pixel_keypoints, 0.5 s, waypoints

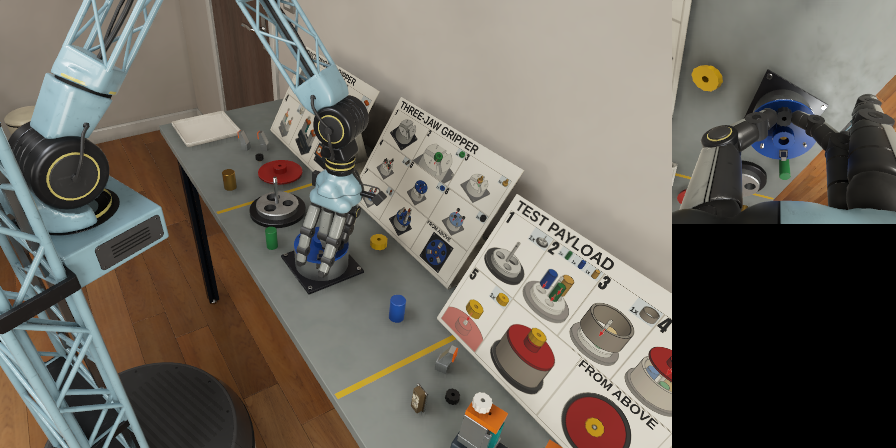R 5 35 1090, -2 82 57, -54 47 -69, 17, tips 0 -21 175, 30 103 174, 0 19 178, -30 95 177. Camera 784, 0 -79 -61

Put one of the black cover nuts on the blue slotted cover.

R503453499509517498494527501t500499500i500501500m500501500r500500499
